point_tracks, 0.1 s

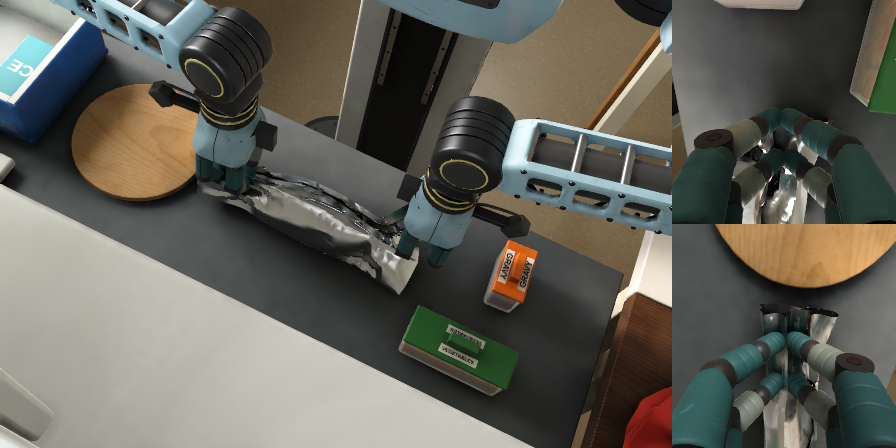R -126 -63 875, -10 43 90, 35 -83 44, 0, tips 19 -6 133, 19 8 133, -19 7 133, -19 -8 133. L 103 23 859, -10 43 90, -35 83 -44, 0, tips 18 3 132, 19 -8 133, -19 -6 132, -19 6 132. Base. Camera 834, 11 -43 -90
0: (228.4, 114.7, 0.767)
1: (227.7, 177.2, 0.871)
2: (234.5, 164.0, 0.880)
3: (0.019, -0.006, 0.133)
4: (0.019, 0.008, 0.133)
5: (-0.019, 0.007, 0.133)
6: (-0.019, -0.008, 0.133)
10: (446.0, 195.5, 0.752)
11: (419.1, 249.6, 0.855)
12: (424.2, 235.5, 0.864)
13: (0.018, 0.003, 0.132)
14: (0.019, -0.008, 0.133)
15: (-0.019, -0.006, 0.132)
16: (-0.019, 0.006, 0.132)
base: (0.000, 0.000, 0.000)

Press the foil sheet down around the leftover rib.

0: (233.7, 115.8, 0.767)
1: (232.4, 178.3, 0.870)
2: (239.2, 165.2, 0.879)
3: (0.019, 0.003, 0.129)
4: (0.019, -0.005, 0.128)
5: (-0.019, -0.002, 0.128)
6: (-0.019, 0.002, 0.128)
10: (450.5, 196.7, 0.751)
11: (423.2, 250.7, 0.854)
12: (428.2, 236.5, 0.863)
13: (0.018, -0.004, 0.129)
14: (0.019, 0.004, 0.128)
15: (-0.019, 0.004, 0.128)
16: (-0.019, -0.004, 0.128)
